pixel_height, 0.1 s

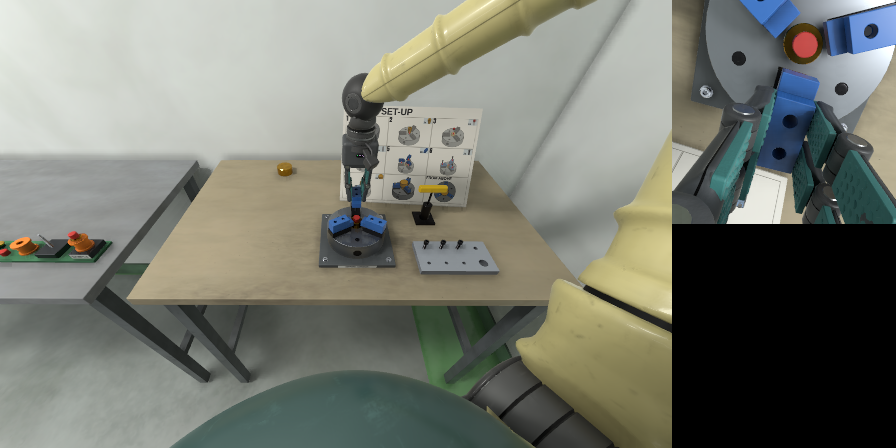R 55 388 534, 0 100 0, -100 0 1, 24. Base. Head -21 44. Camera 523, 0 69 72, 100 0 0

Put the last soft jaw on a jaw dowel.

R356191130500500499476 B500500500 E501500
